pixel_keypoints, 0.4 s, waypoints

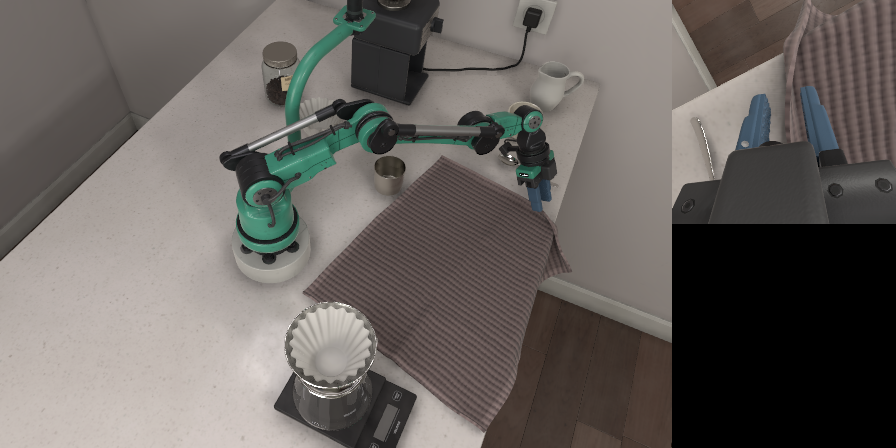R 400 -46 1029, 34 78 53, -68 59 -43, 24. Camera 841, 0 -60 -80

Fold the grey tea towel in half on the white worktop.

R706392444706458466695478466
